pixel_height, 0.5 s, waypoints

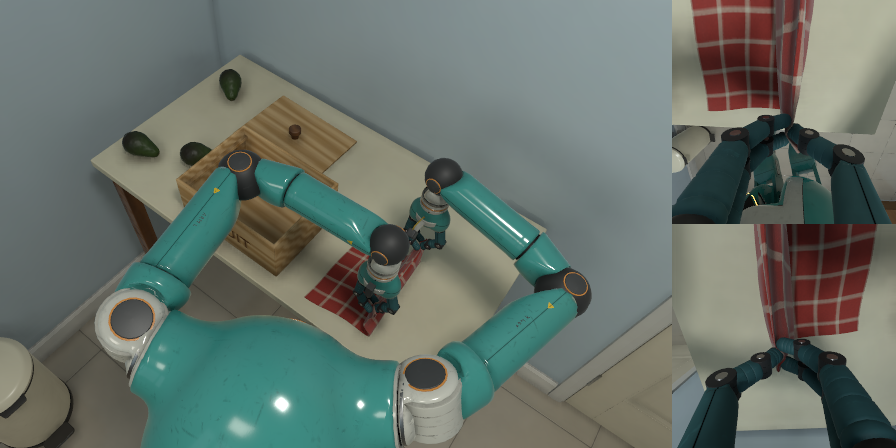R 251 1010 655, 0 100 0, -80 0 60, 0, tips 0 -10 143, 12 0 146, -12 3 144. L 137 1011 498, 0 100 0, 80 0 -60, 0, tips 0 12 144, 12 0 145, -12 -1 145. Base. Camera 1135, 5 82 57, 100 -6 0

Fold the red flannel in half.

R425247115500500500500t500515493i500485493m500491496 L377309114500500500500t500483492i500514492m500513493 B500500500
